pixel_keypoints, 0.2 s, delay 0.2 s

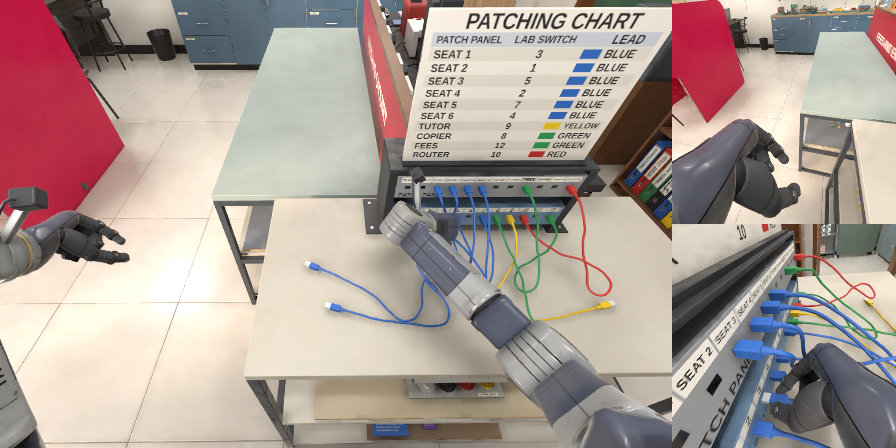R 243 -5 817, 1 0 100, 100 9 -1, 2, tips 14 33 125, 16 56 126, 7 46 63, -10 43 56, -22 42 50. L -370 41 549, 45 37 81, 53 62 -58, 15, tips 15 -26 124, 15 -68 126, 6 -43 74, -10 -40 66, -21 -39 60. Base. Head 0 47. Camera 1493, 0 -68 -73

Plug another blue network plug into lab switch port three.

R608495505590493504596494504t504531487i506470485m500499501r500500500l500500500 L199495500285546497282522503t500500500i500501500m500500500r499500500l500500500 B500500500 E499500
